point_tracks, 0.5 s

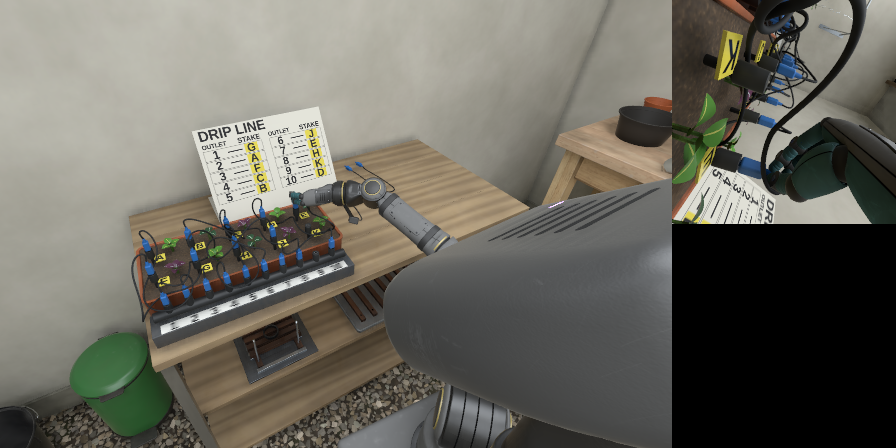R -108 -73 961, -65 -14 75, -76 16 -63, 0, tips 13 34 104, 18 46 105, 3 43 105. Base. Camera 1544, 0 -78 -63
0: (322.9, 199.9, 0.872)
1: (298.2, 195.5, 0.967)
2: (292.0, 196.3, 0.955)
3: (0.013, 0.034, 0.104)
4: (0.018, 0.046, 0.105)
5: (0.003, 0.043, 0.105)
base: (0.000, 0.000, 0.000)

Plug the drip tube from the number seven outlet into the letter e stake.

0: (322.3, 198.4, 0.869)
1: (297.6, 194.0, 0.965)
2: (291.5, 194.8, 0.953)
3: (0.014, 0.040, 0.102)
4: (0.017, 0.041, 0.104)
5: (0.003, 0.042, 0.105)
